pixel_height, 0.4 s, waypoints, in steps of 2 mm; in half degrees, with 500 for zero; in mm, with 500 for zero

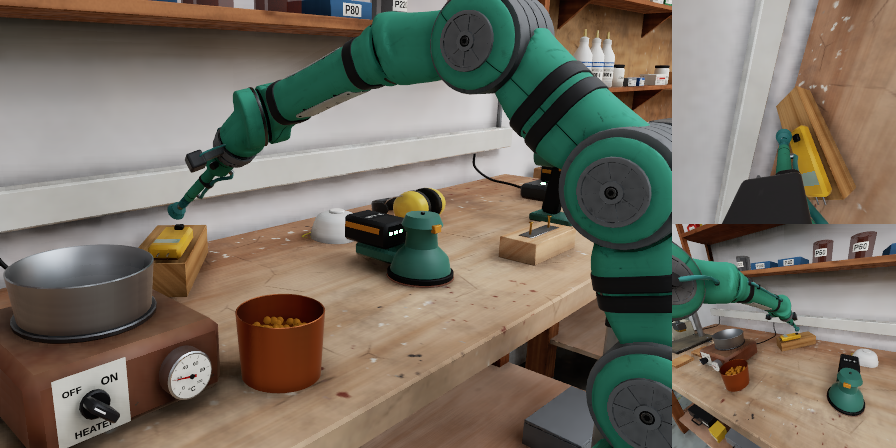R -290 259 1077, -59 61 53, 68 73 -9, 40. Camera 1276, 0 25 97, 100 -1 0

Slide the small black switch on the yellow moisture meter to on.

R175211508502501502500
